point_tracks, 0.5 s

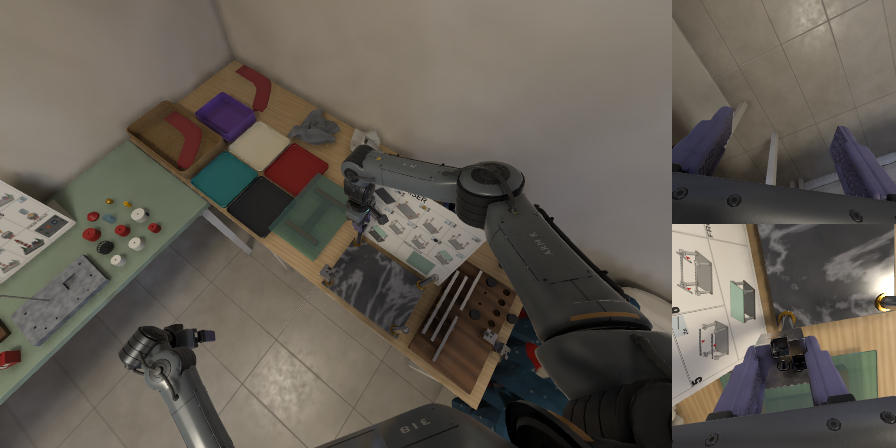R 89 -4 866, 12 46 88, -58 75 -32, 40. L -420 349 747, 0 38 92, -96 27 -11, 94. Base. Head -17 68. Camera 1028, 0 -38 -92
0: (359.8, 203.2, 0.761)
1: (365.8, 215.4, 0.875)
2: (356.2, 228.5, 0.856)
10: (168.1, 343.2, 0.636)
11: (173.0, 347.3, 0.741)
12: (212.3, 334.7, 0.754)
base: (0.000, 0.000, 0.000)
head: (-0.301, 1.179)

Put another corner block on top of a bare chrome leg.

0: (359.1, 204.5, 0.768)
1: (364.4, 217.4, 0.881)
2: (356.8, 227.8, 0.867)
10: (168.5, 343.6, 0.636)
11: (173.4, 347.6, 0.741)
12: (212.7, 335.0, 0.753)
